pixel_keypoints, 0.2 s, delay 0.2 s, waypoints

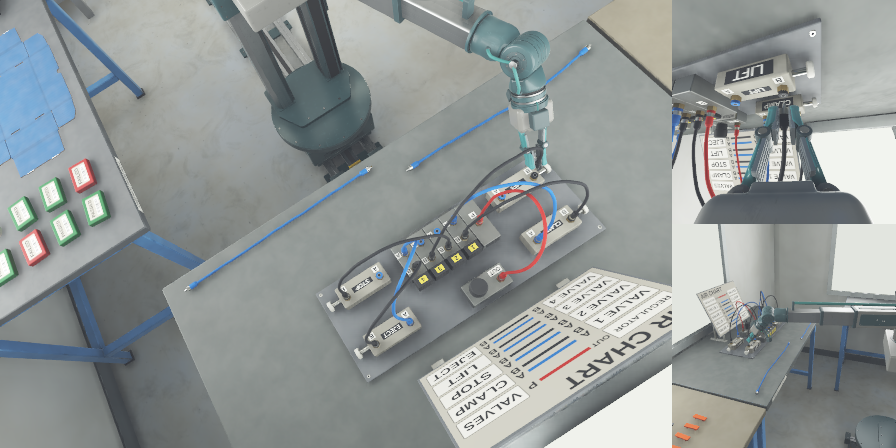R 428 -139 998, 32 79 53, 94 -32 -9, 12. Base. Camera 1066, -19 -31 -93

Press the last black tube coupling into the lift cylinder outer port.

R692332504692411503703406503 B499500500
